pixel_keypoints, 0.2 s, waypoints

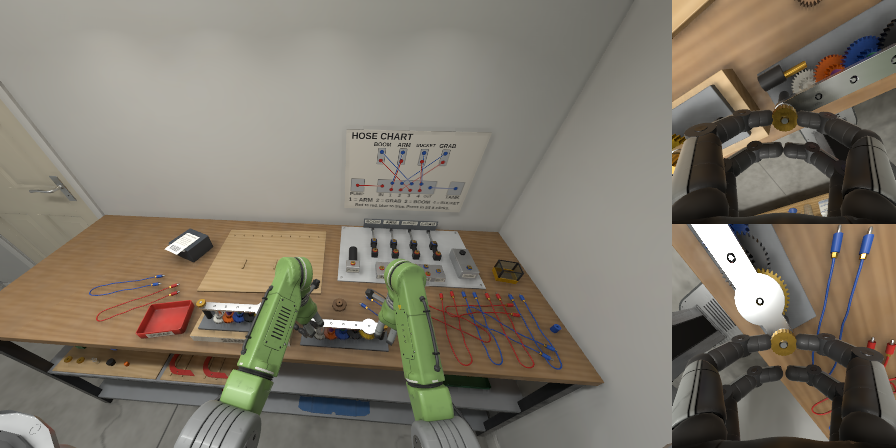R 161 320 710, 0 77 64, 55 -53 64, 19, tips 19 -18 131, 18 18 131, -18 9 128, -18 -9 128. L -100 313 718, 0 77 63, 84 35 -43, 19, tips 18 18 131, 18 -17 131, -18 -8 127, -18 8 127. Base. Camera 779, 0 -77 -63

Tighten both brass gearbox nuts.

R558623504550666497554644509t500498500i500501500m500504501r500496501 L464618499475656500461646498t500501500i500499500m500500500r500500500 B500500500
